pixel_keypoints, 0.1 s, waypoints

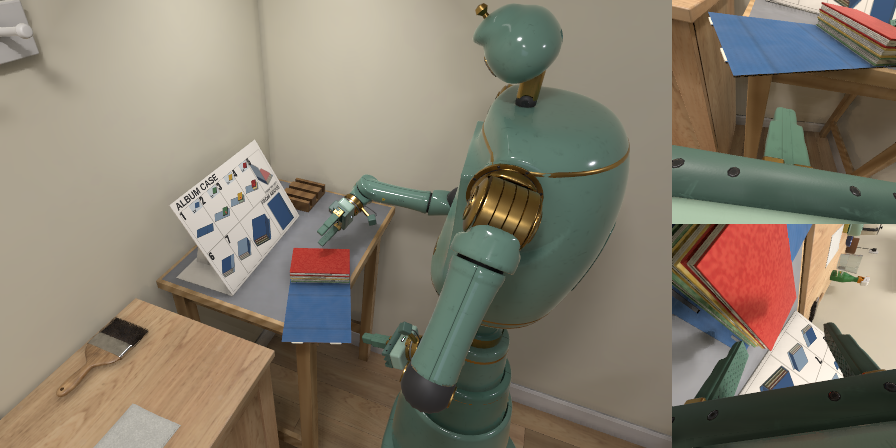R -41 37 1323, -66 70 -29, 1 -37 -93, 83. L 83 297 1153, -82 -4 57, 51 -50 70, 0. Base. Camera 1733, 1 -81 -59

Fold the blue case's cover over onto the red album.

R512473499487521483486510511 L573683500 B500500500
